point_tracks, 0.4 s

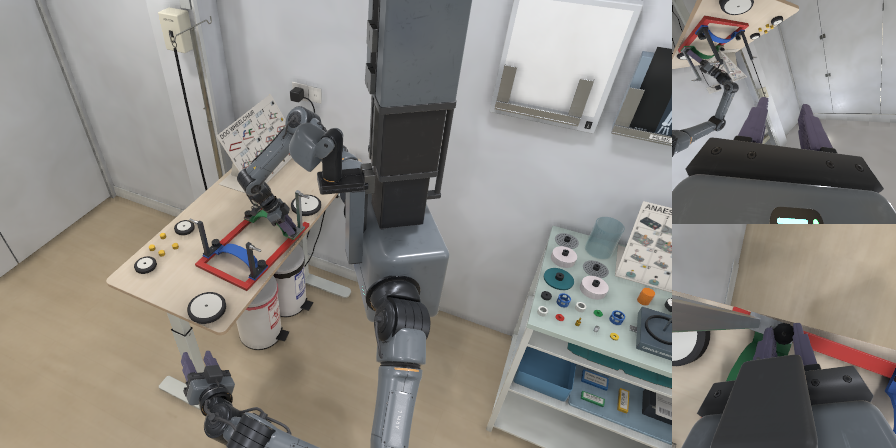R -175 19 1937, 50 66 55, -3 66 -75, 27. L -328 318 1170, -50 -44 75, -81 -8 -59, 44. Base. Camera 2228, -1 -75 -66
0: (272.4, 206.9, 1.870)
1: (290.7, 223.9, 1.954)
2: (289.5, 232.0, 1.919)
10: (211.8, 393.5, 1.080)
11: (182.4, 359.3, 1.152)
12: (208.8, 357.2, 1.189)
base: (0.000, 0.000, 0.000)

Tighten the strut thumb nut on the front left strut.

0: (273.1, 204.9, 1.879)
1: (292.2, 223.3, 1.957)
2: (287.6, 232.8, 1.915)
10: (211.7, 393.6, 1.080)
11: (182.3, 359.4, 1.152)
12: (208.7, 357.3, 1.189)
